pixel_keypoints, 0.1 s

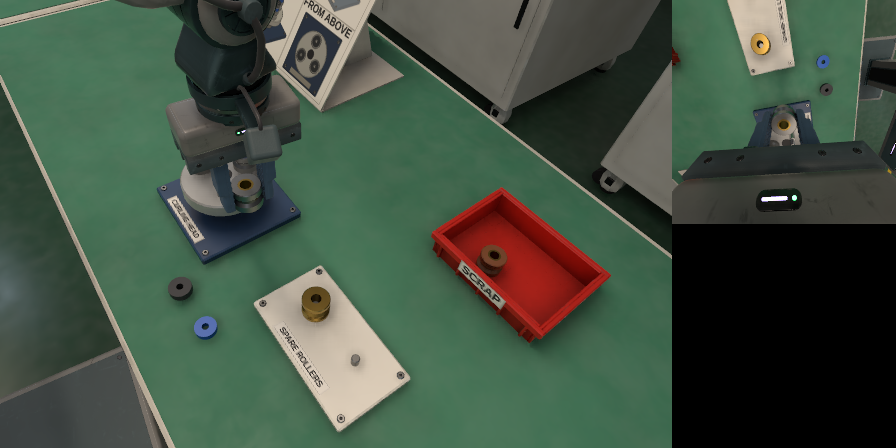R -97 -34 514, -5 61 79, -87 35 -33, 33. Base. Camera 528, 5 -61 -79

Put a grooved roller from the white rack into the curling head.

R377283536413410526374429533 B500500500
